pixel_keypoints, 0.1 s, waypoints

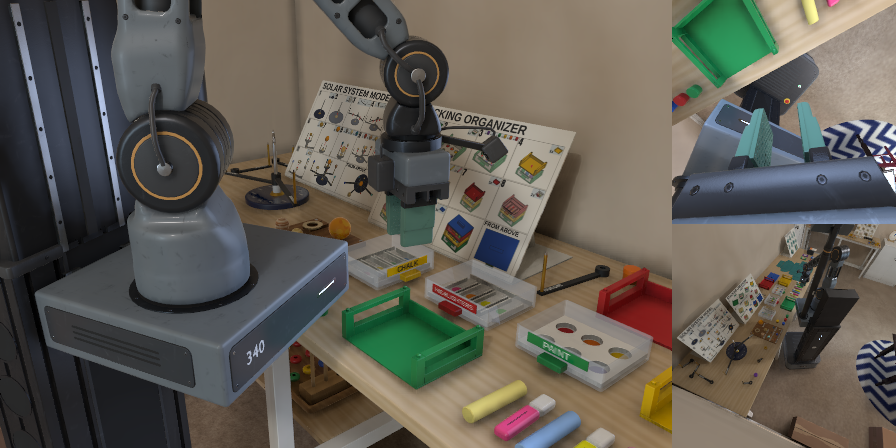R 89 6 731, 2 93 37, 31 34 -89, 30. Base. Camera 1285, -2 -93 -37

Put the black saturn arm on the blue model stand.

R574361500563496500581517500 B577503544
